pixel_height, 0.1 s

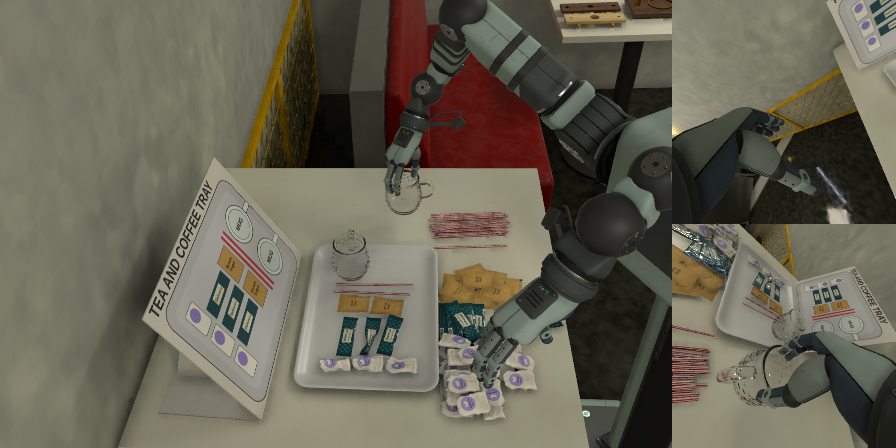R 80 943 1188, 0 100 1, -65 1 -76, 58, tips 13 6 105, 20 76 105, 5 77 105, -8 36 47. L 165 698 530, 0 100 0, 91 0 42, 81, tips 13 10 103, 18 -89 104, 3 -89 105, -11 -90 102. Base. Camera 1065, -5 66 75, 100 7 0

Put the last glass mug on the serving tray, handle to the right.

R404185123500482500485t501524497i499487500m500487499r500500500 L512351367500500500500 B500500500
